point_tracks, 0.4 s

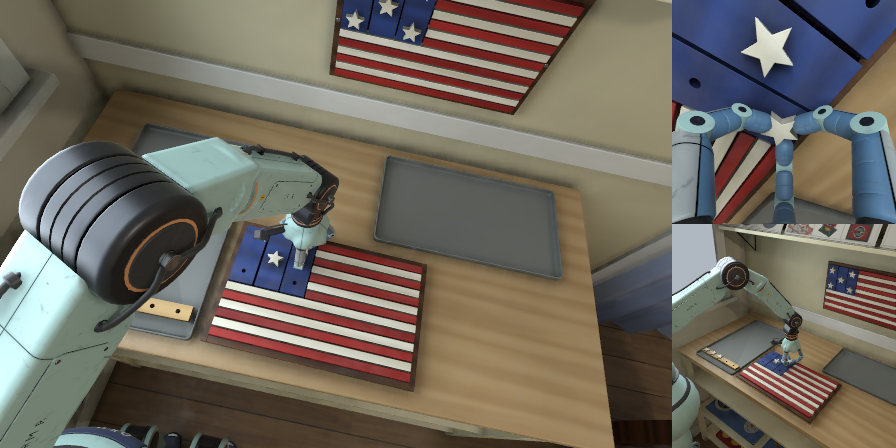R -69 52 849, -10 46 88, 18 -86 47, 21, tips 0 -21 132, 15 9 132, -15 9 132. Base. Camera 1647, 10 -46 -88
0: (305.5, 221.1, 0.743)
1: (301.5, 254.9, 0.840)
2: (305.7, 238.2, 0.859)
3: (0.000, -0.021, 0.132)
4: (0.015, 0.009, 0.132)
5: (-0.015, 0.009, 0.132)
base: (0.000, 0.000, 0.000)

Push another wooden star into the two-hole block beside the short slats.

0: (305.7, 220.7, 0.741)
1: (301.9, 253.7, 0.838)
2: (305.6, 238.8, 0.856)
3: (0.000, -0.018, 0.131)
4: (0.014, 0.008, 0.131)
5: (-0.013, 0.008, 0.131)
